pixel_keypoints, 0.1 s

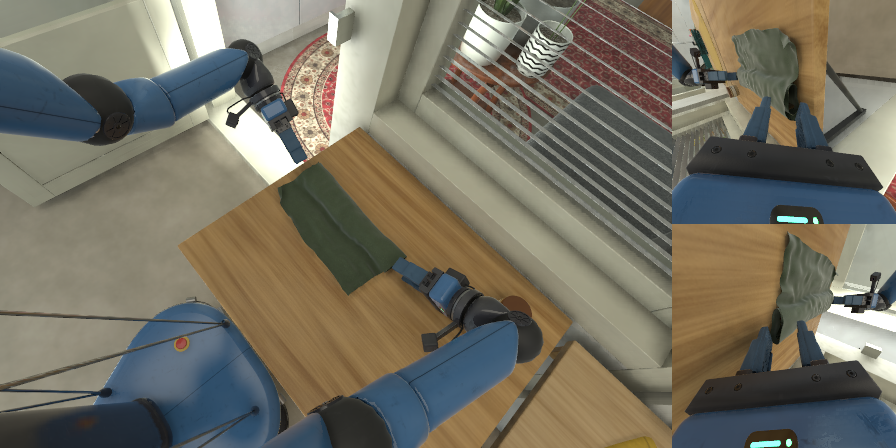R 139 95 677, -58 -34 74, -51 -55 -66, 37. L -85 -154 768, 47 83 29, -20 -22 95, 37. Base. Camera 679, 9 -43 -90

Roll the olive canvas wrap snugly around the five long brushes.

R617613505570578499563557507 L435325503461400496465398505
